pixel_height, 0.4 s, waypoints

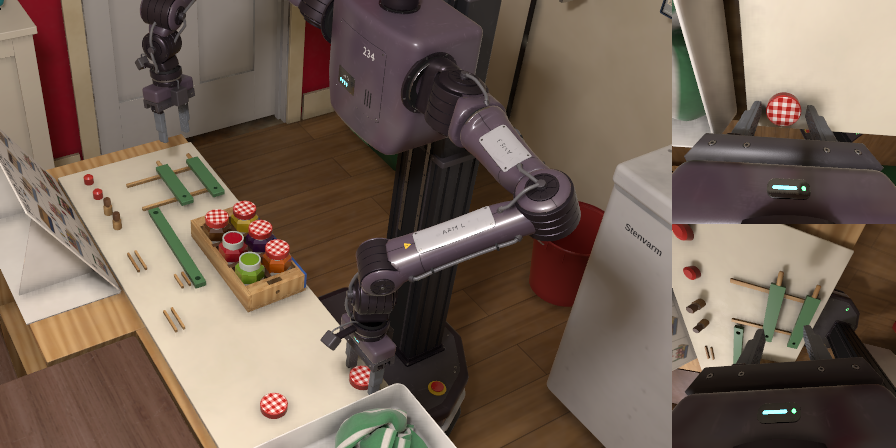R -290 1141 1664, 10 98 -15, 62 5 78, 55. L 135 1252 1071, 0 100 0, -53 0 85, 64. Base. Camera 1280, 4 64 77, 100 -7 0

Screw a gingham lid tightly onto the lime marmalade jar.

R173131139 L362374027500500500449 B500500500
